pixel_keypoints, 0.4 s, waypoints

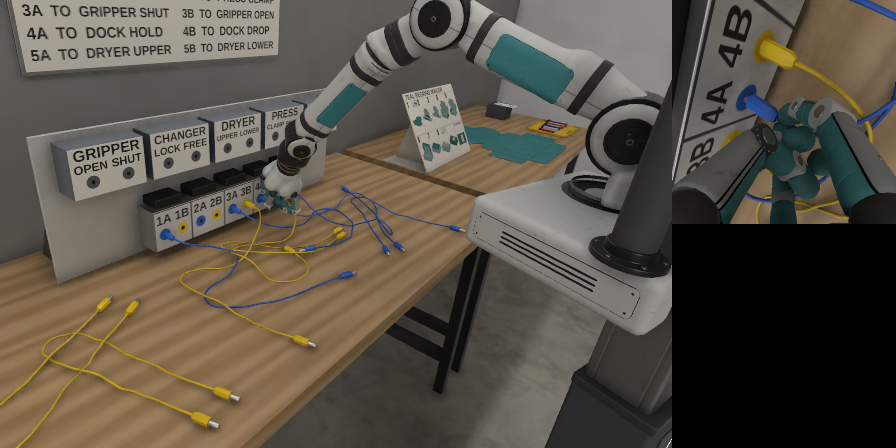R -171 -59 1265, -36 53 77, 22 85 -48, 27, tips 0 28 99, 7 -3 144, 16 22 108, -6 6 145, 14 5 118. Base. Camera 593, 9 -89 -45

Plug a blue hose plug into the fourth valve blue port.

R444421505431454502433469507t500499501i491504494m500500500r508491493l501501498 B500500500
